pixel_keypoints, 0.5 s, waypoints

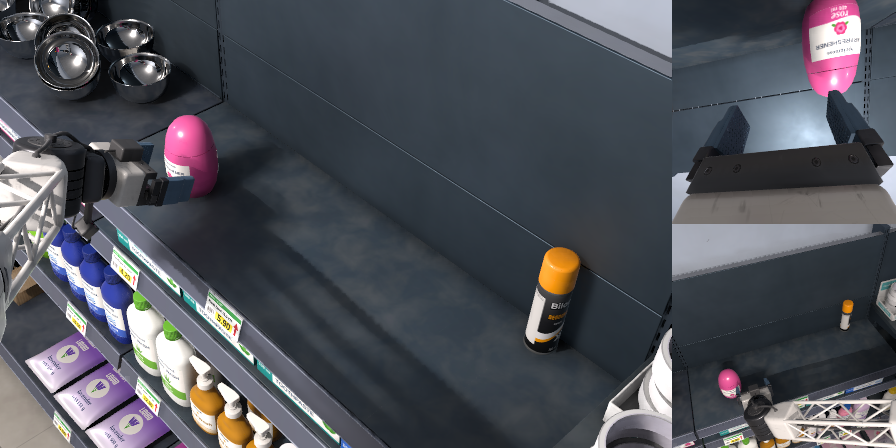R -254 -77 1303, 66 -8 75, -67 -51 54, 94. Camera 956, 2 -74 -67

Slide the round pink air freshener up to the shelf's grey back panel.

R237396541327419540286368538
